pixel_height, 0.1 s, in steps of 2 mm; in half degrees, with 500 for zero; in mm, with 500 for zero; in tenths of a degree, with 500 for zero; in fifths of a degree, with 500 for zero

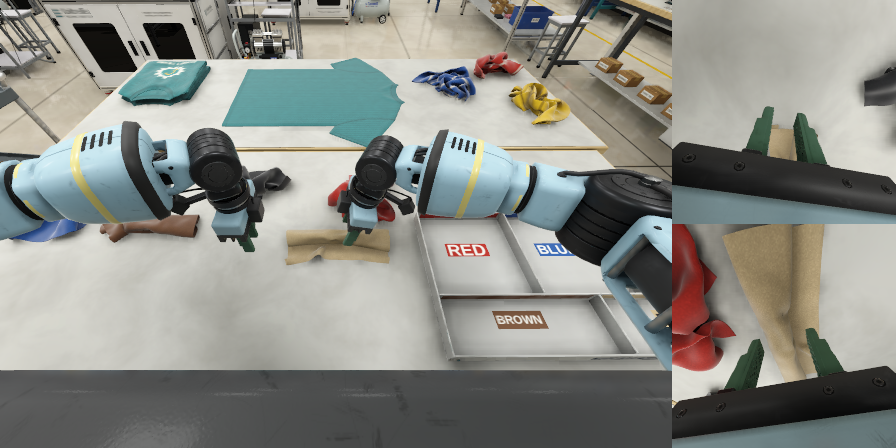R 28 486 362, -23 97 6, 0 6 -100, 52. L -180 455 313, 0 100 0, -1 0 100, 26. Base. Head 0 52. Camera 1361, 0 79 62, 100 0 0

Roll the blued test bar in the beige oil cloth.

R348226434494500508500 L249239453 E500500
